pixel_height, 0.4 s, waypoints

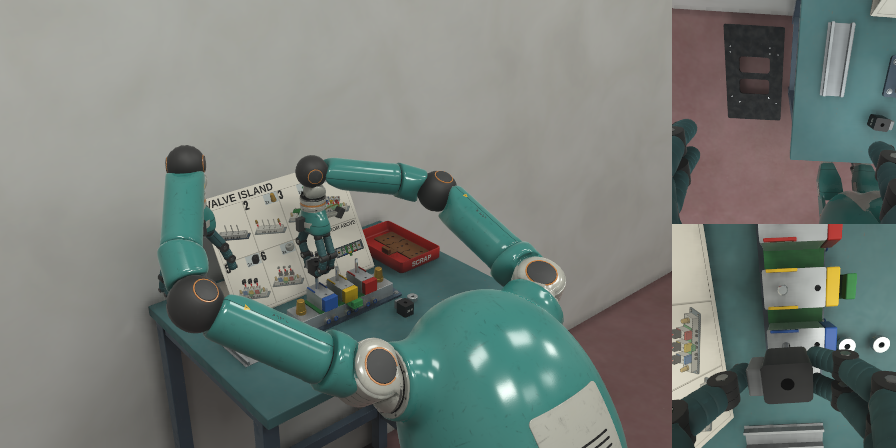R -71 866 1565, 0 100 -1, 61 -1 -79, 40, tips 0 -32 145, 12 25 146, -12 25 147. L -290 745 1317, 0 100 0, 79 0 61, 126, tips 0 75 145, 12 -74 147, -12 -74 147. Base. Camera 1007, -1 44 90, 100 3 0

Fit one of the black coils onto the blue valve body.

R315268131500500500485t500516496i500488497m500487497 L198274261 B500500500
